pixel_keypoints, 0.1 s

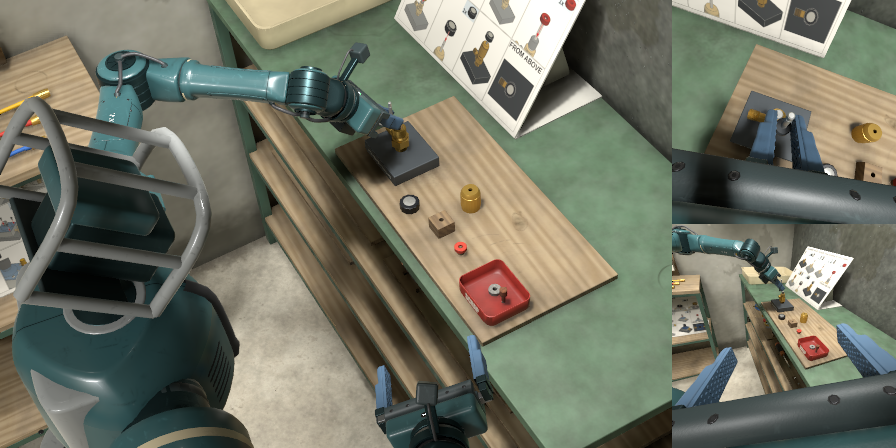R 115 173 1394, -2 -60 80, 91 -35 -24, 110. L 92 -178 1888, 65 14 75, 56 57 -59, 16. Base. Camera 2277, -11 -66 -75

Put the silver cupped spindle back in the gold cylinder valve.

R600813500 L514312505564341506554328503 B500500500
